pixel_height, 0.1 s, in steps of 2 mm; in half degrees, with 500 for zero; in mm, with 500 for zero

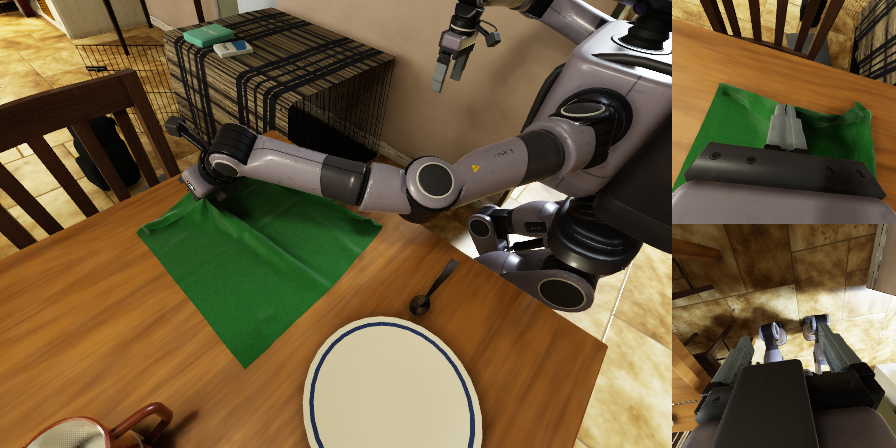R 327 389 885, 0 100 0, 68 0 73, 94. L -245 448 476, -54 75 39, 60 1 80, 2. Camera 1278, 4 75 66, 100 -6 0

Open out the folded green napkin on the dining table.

R446080444 L204194409498503498498
